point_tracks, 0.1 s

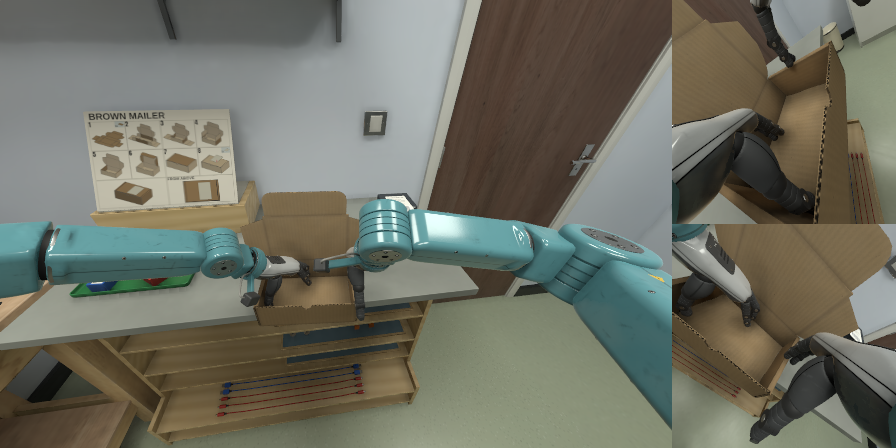R 43 143 474, 0 91 42, -5 -42 90, 96, tips 15 -12 123, 21 105 124, 4 106 126. L -116 173 558, 1 82 57, -70 42 -58, 96, tips 17 6 122, 21 -104 125, 4 -107 125. Base. Head -7 34. Camera 1350, 0 -83 -56
0: (357.9, 241.3, 0.423)
1: (359.6, 312.2, 0.421)
2: (352.2, 273.5, 0.526)
3: (0.015, -0.012, 0.123)
4: (0.021, 0.105, 0.124)
5: (0.004, 0.106, 0.126)
10: (281.1, 257.1, 0.489)
11: (267.9, 307.1, 0.524)
12: (306.4, 279.3, 0.591)
13: (0.017, 0.006, 0.122)
14: (0.021, -0.104, 0.125)
15: (0.004, -0.107, 0.125)
base: (0.000, 0.000, 0.000)
head: (-0.128, 0.595)

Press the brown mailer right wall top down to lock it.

0: (357.3, 244.4, 0.435)
1: (360.0, 314.7, 0.426)
2: (352.6, 277.9, 0.534)
3: (0.015, -0.011, 0.124)
4: (0.022, 0.100, 0.125)
5: (0.003, 0.107, 0.125)
10: (281.2, 259.4, 0.494)
11: (267.3, 309.4, 0.527)
12: (305.7, 282.1, 0.595)
13: (0.018, 0.007, 0.123)
14: (0.021, -0.106, 0.125)
15: (0.005, -0.101, 0.127)
